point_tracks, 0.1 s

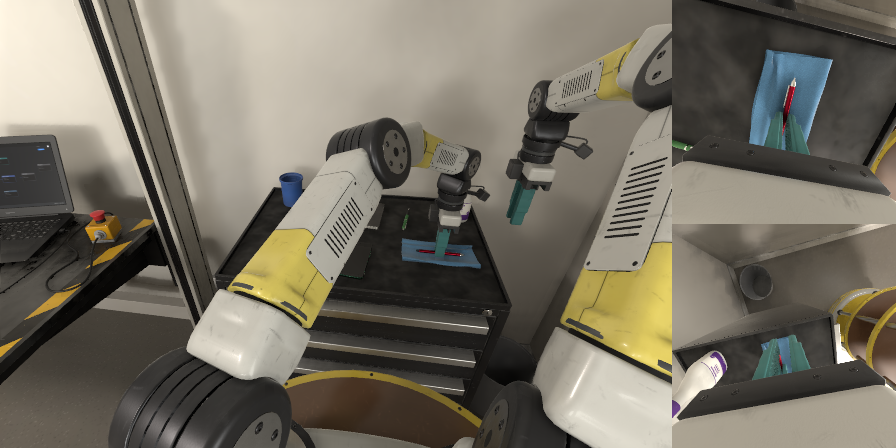R 422 -18 768, 0 84 55, -15 54 -83, 18. L 287 74 901, 0 84 55, -17 54 -83, 8. Camera 572, 0 -84 -55
0: (530.5, 168.1, 0.702)
1: (511.4, 211.1, 0.784)
2: (516.4, 219.6, 0.752)
10: (446.7, 212.5, 0.835)
11: (439.1, 252.6, 0.889)
12: (438.2, 246.6, 0.912)

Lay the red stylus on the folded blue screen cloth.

10: (446.9, 212.6, 0.834)
11: (439.4, 254.3, 0.883)
12: (438.0, 244.9, 0.918)
